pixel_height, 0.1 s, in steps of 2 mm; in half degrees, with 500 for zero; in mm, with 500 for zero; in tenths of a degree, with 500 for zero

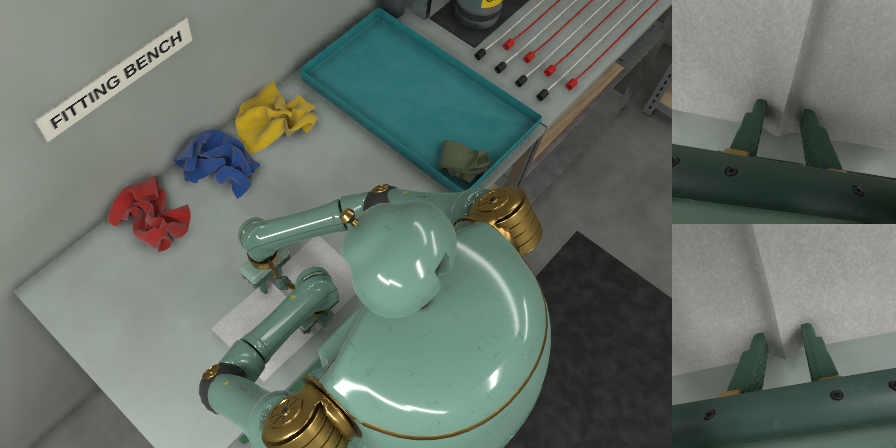R -148 1556 719, 5 100 -5, -70 0 -71, 35. L -43 1555 619, -5 100 5, 70 0 72, 36. Base. Camera 2330, 1 87 49, 100 -1 0

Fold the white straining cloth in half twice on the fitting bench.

R269282386500500500494 L312321386500500500493 B500500500
